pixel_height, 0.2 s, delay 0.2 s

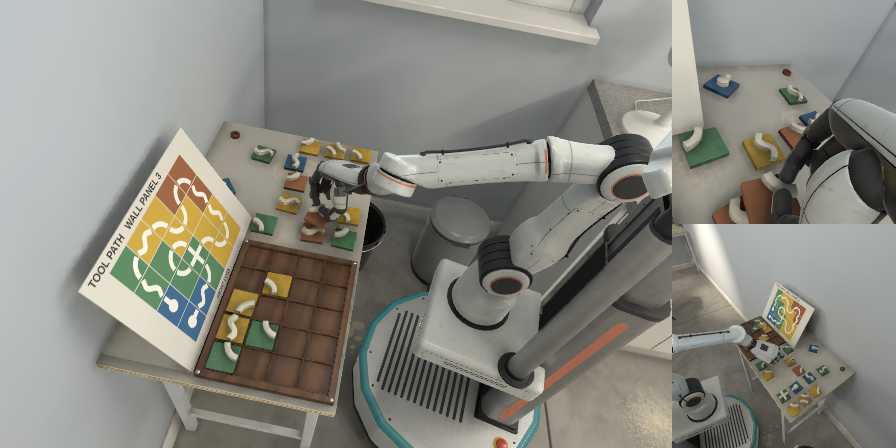R 54 871 757, -26 96 -6, -45 -6 89, 0, tips 24 52 154, 26 80 157, 9 64 89, -14 60 80, -31 60 72. Base. Camera 930, 9 77 63, 99 -11 0

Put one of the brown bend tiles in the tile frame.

R299226060499536500500t501506497i501493497m500500500r499500500l501500500 B500500500
